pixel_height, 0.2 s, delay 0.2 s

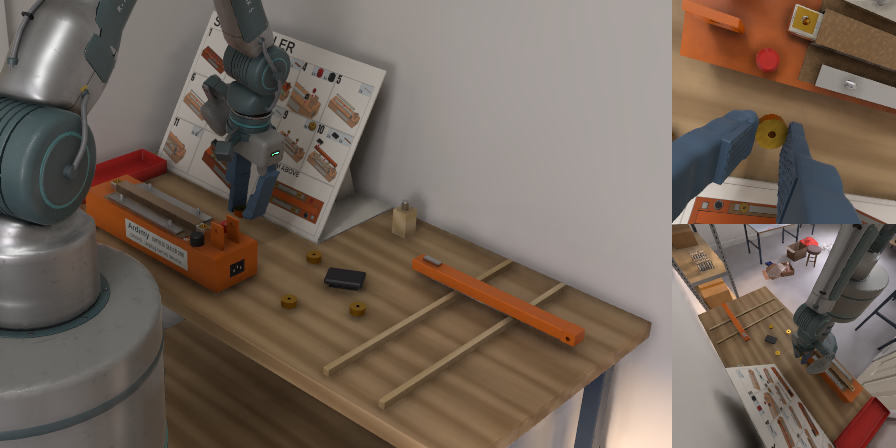R -122 814 1586, -11 99 10, -72 -15 67, 22. Base. Camera 895, 2 47 88, 100 -4 0

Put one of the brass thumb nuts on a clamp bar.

R196175111500500500492 B500500500
